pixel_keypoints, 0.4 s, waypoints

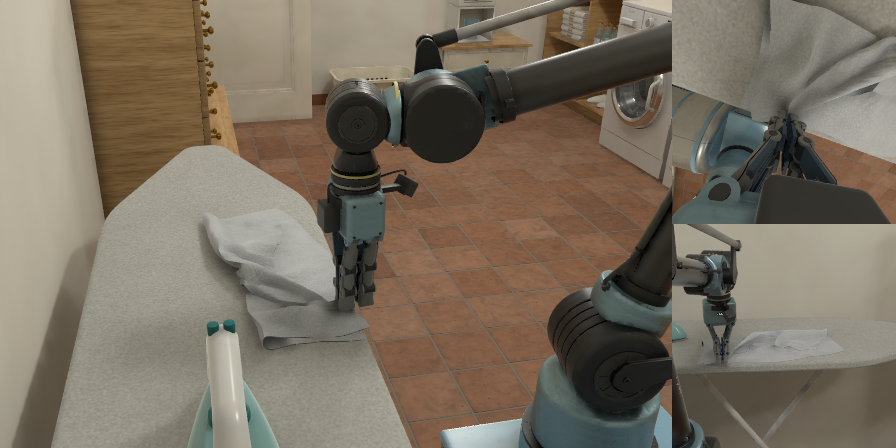R 25 95 952, 0 90 43, -33 -41 85, 2. Camera 1409, 0 -90 -44

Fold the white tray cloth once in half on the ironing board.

R516493504520623492510597516
